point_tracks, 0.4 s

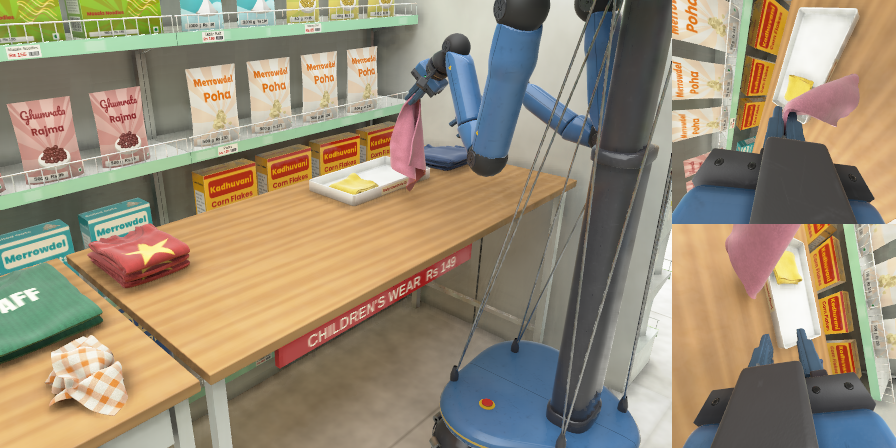R 395 -310 1820, -75 53 39, -48 -84 24, 36. L 227 -376 1669, -43 43 80, 59 80 -11, 7. Base. Camera 1454, -1 -92 -40
0: (487.5, 105.3, 1.773)
1: (460.6, 134.9, 1.813)
2: (451.5, 121.1, 1.826)
10: (433.4, 71.7, 1.573)
11: (413.4, 100.9, 1.668)
12: (407.9, 93.9, 1.671)
base: (0.000, 0.000, 0.000)

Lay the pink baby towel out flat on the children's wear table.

0: (487.9, 106.0, 1.769)
1: (460.7, 135.5, 1.806)
2: (451.9, 122.0, 1.823)
10: (433.5, 71.9, 1.574)
11: (413.7, 100.6, 1.669)
12: (407.4, 94.1, 1.669)
